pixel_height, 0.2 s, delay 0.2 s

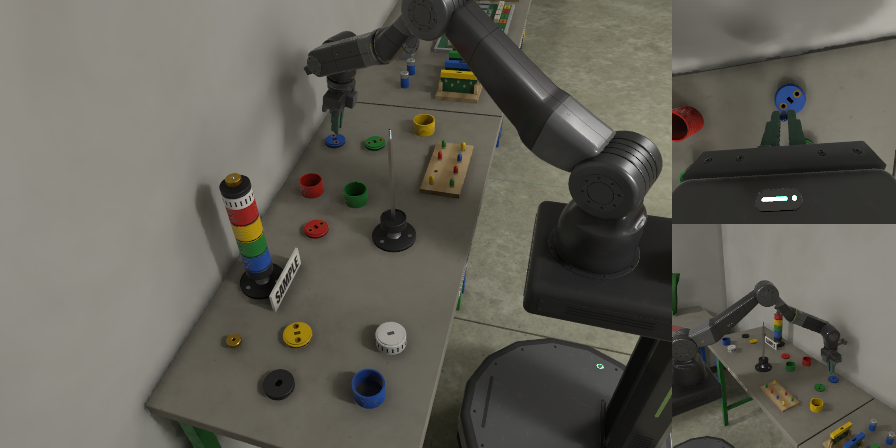R -83 841 1273, -16 98 7, 39 0 92, 11. Base. Camera 911, -7 69 72, 99 10 0

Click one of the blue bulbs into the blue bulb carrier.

R335129053499500500489 B500500500
